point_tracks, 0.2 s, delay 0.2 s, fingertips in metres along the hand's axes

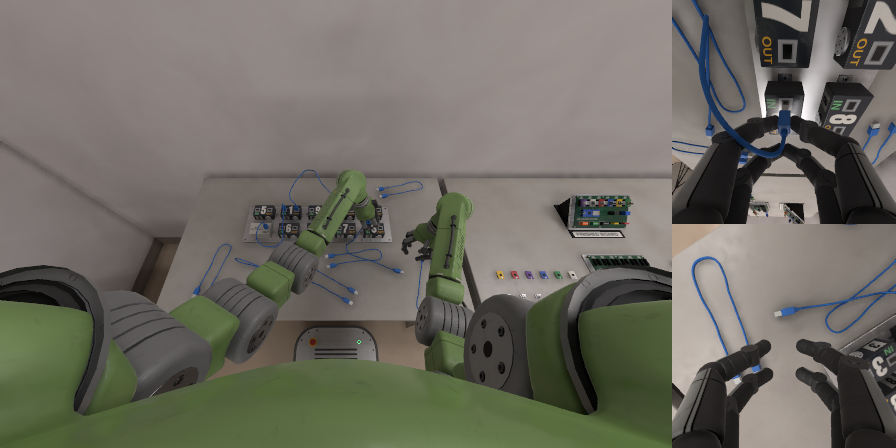R 282 98 807, -15 56 81, -85 -49 18, 27, tips 19 -22 146, 18 22 146, -18 21 146, -18 -21 147. L 143 -6 872, 39 47 79, 1 -86 50, 6, tips 19 11 145, 18 -11 146, -18 -4 147, -18 5 146. Base. Head 0 60. Camera 848, 0 -49 -87
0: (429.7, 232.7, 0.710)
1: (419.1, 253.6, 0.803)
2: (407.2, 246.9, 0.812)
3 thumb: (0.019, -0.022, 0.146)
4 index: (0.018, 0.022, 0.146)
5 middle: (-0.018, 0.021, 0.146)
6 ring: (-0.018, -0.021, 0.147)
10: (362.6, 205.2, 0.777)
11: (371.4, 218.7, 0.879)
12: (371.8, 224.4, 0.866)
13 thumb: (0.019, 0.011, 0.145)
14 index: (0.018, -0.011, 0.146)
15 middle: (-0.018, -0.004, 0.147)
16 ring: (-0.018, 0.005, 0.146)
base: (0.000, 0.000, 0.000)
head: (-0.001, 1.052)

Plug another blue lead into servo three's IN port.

0: (429.7, 232.7, 0.710)
1: (419.1, 253.6, 0.804)
2: (407.2, 246.9, 0.812)
3 thumb: (0.019, -0.022, 0.147)
4 index: (0.018, 0.022, 0.147)
5 middle: (-0.018, 0.021, 0.147)
6 ring: (-0.018, -0.022, 0.147)
10: (363.2, 205.5, 0.786)
11: (371.4, 220.4, 0.886)
12: (371.6, 224.7, 0.875)
13 thumb: (0.019, -0.018, 0.127)
14 index: (0.018, 0.030, 0.116)
15 middle: (-0.018, 0.038, 0.112)
16 ring: (-0.018, -0.037, 0.113)
head: (-0.003, 1.053)
